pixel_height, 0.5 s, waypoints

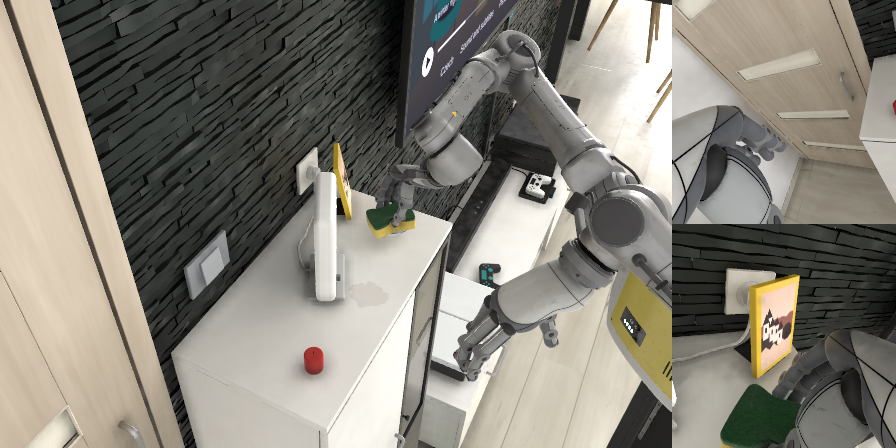R 113 905 1059, -31 94 -12, -34 1 94, 42, tips 13 19 135, 25 77 136, 7 78 136, -12 76 132. L 222 677 524, 0 100 0, 96 0 29, 104, tips 9 10 133, 25 -112 135, 6 -113 135, -11 -113 131. Camera 987, 0 66 75, 100 0 0

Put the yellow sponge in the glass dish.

R394206062502500496485t501507499i500498500m500498499r500498500 L505345310
